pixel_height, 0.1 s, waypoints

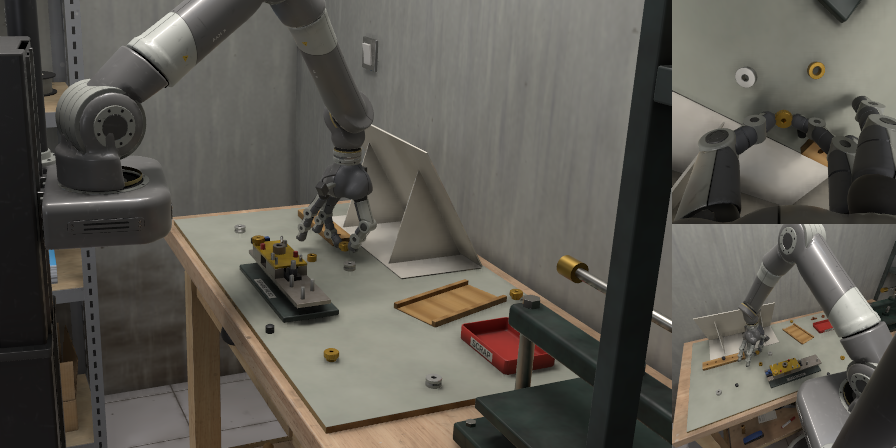R 37 656 1845, 0 100 1, -79 0 61, 20, tips 0 -23 175, 30 97 175, 0 20 177, -30 101 173. Base. Camera 707, 1 32 95, 100 -3 0

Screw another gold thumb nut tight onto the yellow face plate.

R343228078500500500486t500507497i500498501m500488496r500496501
